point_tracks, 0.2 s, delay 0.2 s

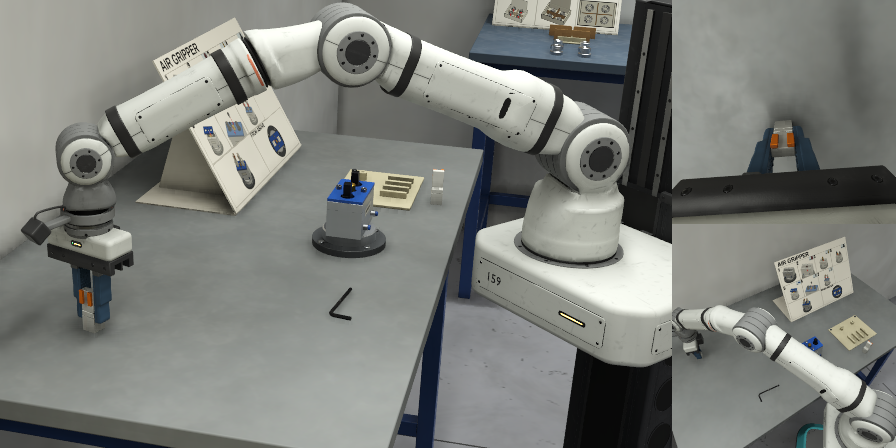R -331 118 1416, -4 93 37, -86 -22 46, 21. Base. Camera 681, 4 -93 -37
0: (87.8, 227.7, 1.372)
1: (103.8, 312.9, 1.407)
2: (81.2, 305.3, 1.426)
base: (0.000, 0.000, 0.000)

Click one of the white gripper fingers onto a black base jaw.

0: (88.8, 221.6, 1.369)
1: (101.7, 306.0, 1.407)
2: (85.3, 300.5, 1.421)
